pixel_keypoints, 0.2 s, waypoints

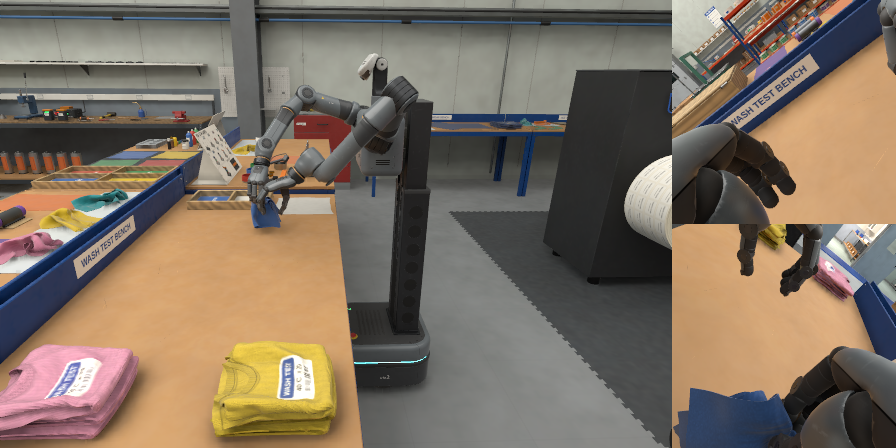R -292 -92 1620, -2 95 32, -20 31 -93, 0, tips 17 44 121, 25 59 125, 6 61 125, -13 54 121. L -220 -50 1429, -18 93 32, 97 12 20, 41, tips 16 -18 123, 26 -76 125, 6 -76 124, -15 -76 121. Base. Camera 606, 1 -94 -35

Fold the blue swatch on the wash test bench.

R423411502426455501423456502t503524488i498481492m500489496r500500500 L441427500446479501425475499t500500500i500500500m500500500r500500500 B500500500
